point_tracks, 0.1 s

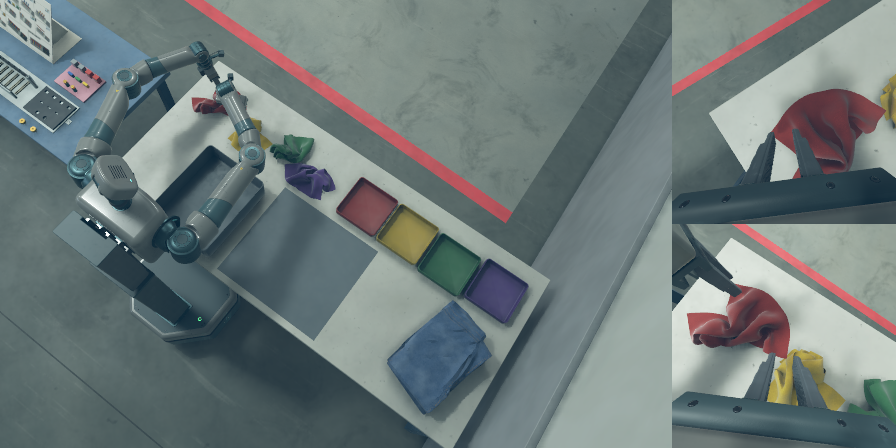R -452 -525 2373, 0 9 100, 98 19 -2, 32. L -568 -677 2479, 11 27 96, 49 82 -28, 32. Base. Camera 2976, 5 -34 -94
0: (231.8, 100.6, 2.254)
1: (231.5, 108.1, 2.374)
2: (242.6, 110.2, 2.373)
10: (208.6, 68.8, 2.364)
11: (219.4, 86.6, 2.472)
12: (214.8, 78.6, 2.487)
base: (0.000, 0.000, 0.000)

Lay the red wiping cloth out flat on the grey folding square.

0: (231.8, 100.7, 2.254)
1: (231.5, 108.1, 2.374)
2: (242.6, 110.2, 2.373)
10: (209.8, 71.3, 2.388)
11: (220.5, 88.6, 2.496)
12: (215.9, 80.6, 2.510)
